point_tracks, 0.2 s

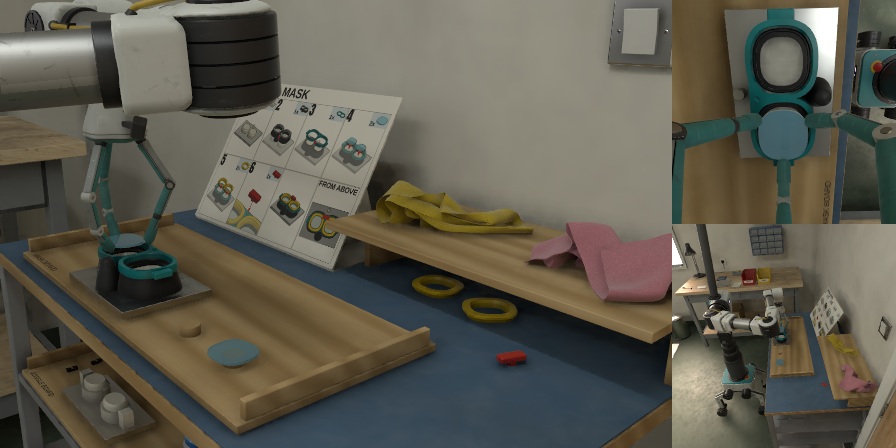R -307 20 996, -1 96 28, -99 3 -15, 52, tips 0 -33 199, 27 16 199, -28 16 199. Base. Camera 380, 1 -96 -28
0: (116.8, 155.1, 0.962)
1: (148.6, 235.9, 1.001)
2: (97.5, 237.6, 0.991)
3: (0.000, -0.033, 0.199)
4: (0.027, 0.016, 0.199)
5: (-0.028, 0.016, 0.199)
base: (0.000, 0.000, 0.000)

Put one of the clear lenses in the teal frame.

0: (117.1, 156.2, 0.962)
1: (143.7, 237.1, 1.001)
2: (103.1, 238.4, 0.992)
3: (0.000, -0.029, 0.198)
4: (0.022, 0.012, 0.198)
5: (-0.023, 0.013, 0.198)
